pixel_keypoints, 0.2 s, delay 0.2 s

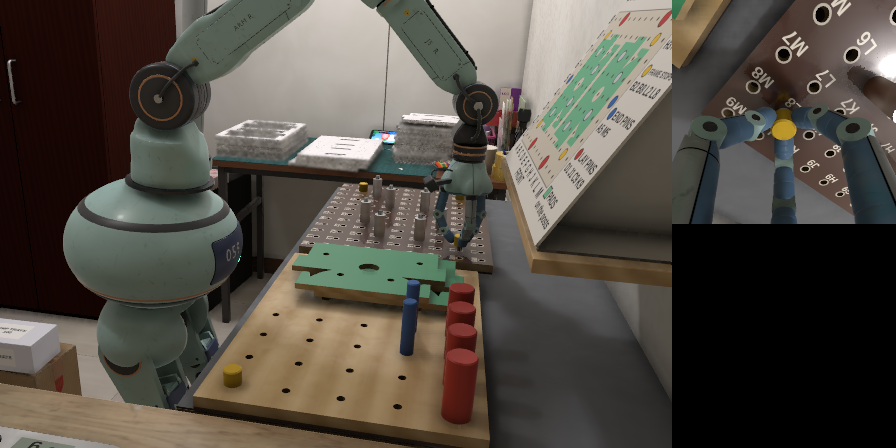R 235 25 1149, -3 95 32, -7 -32 94, 15, tips 0 -16 146, 13 8 146, -13 8 146. Base. Camera 1311, 3 -95 -32

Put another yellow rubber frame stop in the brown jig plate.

R628435504623529510621523498t500521489i475484482m524484483
